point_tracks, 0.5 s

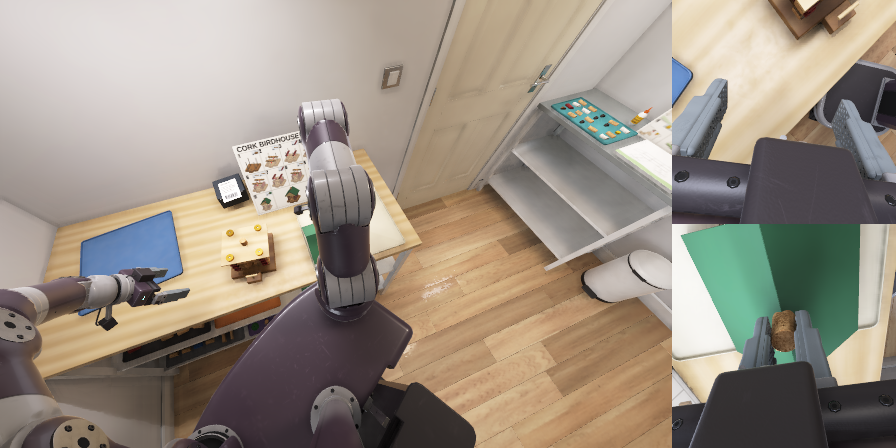R -37 13 902, 0 52 85, 32 81 -49, 21. L -473 170 695, 28 13 95, 81 50 -30, 94. Base. Head -52 59. Camera 891, 0 -52 -85
0: (323.9, 208.1, 0.799)
1: (323.5, 221.9, 0.912)
2: (326.8, 230.9, 0.892)
10: (125.4, 287.1, 0.581)
11: (183.7, 293.3, 0.678)
12: (159.7, 270.9, 0.712)
base: (0.000, 0.000, 0.000)
head: (-0.915, 1.021)

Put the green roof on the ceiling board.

0: (306.8, 195.2, 0.722)
1: (308.9, 214.8, 0.829)
2: (311.7, 219.0, 0.820)
10: (125.2, 287.4, 0.580)
11: (183.6, 293.5, 0.677)
12: (159.6, 271.0, 0.712)
